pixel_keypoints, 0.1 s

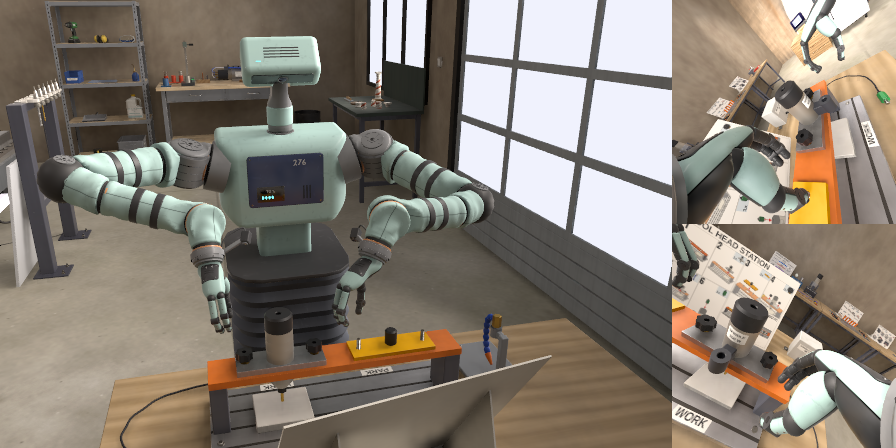R -212 187 1087, 22 91 35, 5 34 -94, 41, tips 13 13 105, 18 66 105, 3 66 105. L 28 175 1077, -3 95 32, 61 -23 76, 41, tips 13 -13 104, 18 -66 105, 3 -66 105. Base. Camera 1561, -1 -94 -34

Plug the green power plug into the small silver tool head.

R362564535384630535382652537t500500500i500500500m500500500 L537536526546617514529630522t500501500i500500500m500501500 B500500500
